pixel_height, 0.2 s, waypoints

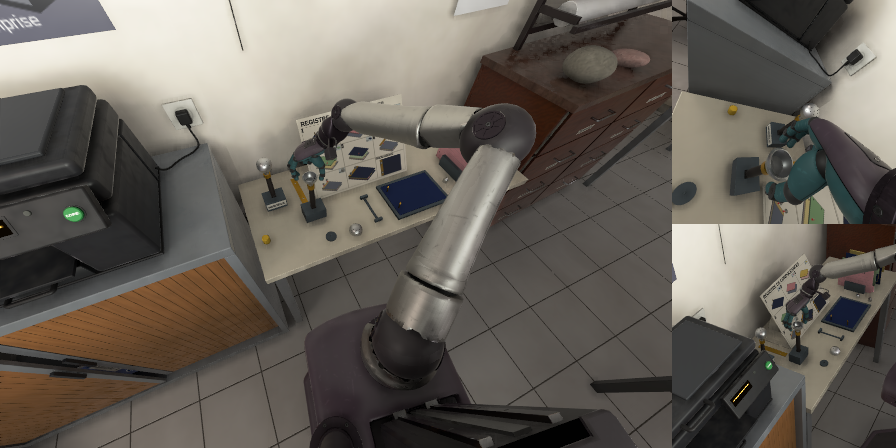R -86 572 577, 1 100 1, -99 1 12, 62, tips 15 8 124, 24 86 125, 6 86 125, -10 40 66, -22 39 60. Camera 777, 0 82 57, 100 0 0

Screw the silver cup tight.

R308175204499441501499t500500500m500500500r500500500l500500500
